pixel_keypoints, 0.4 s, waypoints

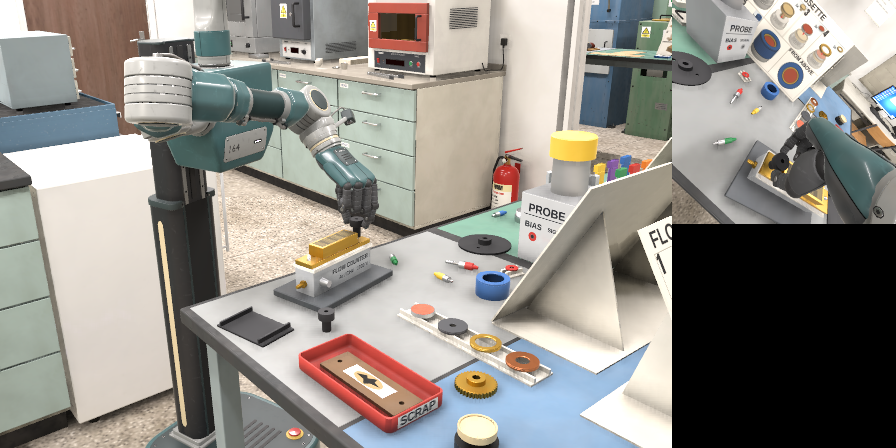R 38 -9 1225, 2 94 34, 76 20 -61, 15, tips 15 26 124, 15 68 125, 7 45 69, -10 42 61, -22 41 55. Base. Camera 524, -2 -94 -34

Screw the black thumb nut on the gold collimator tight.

R519398500513489498526493501t483505500i516495500m500500499r500500499l501500499 B500500500
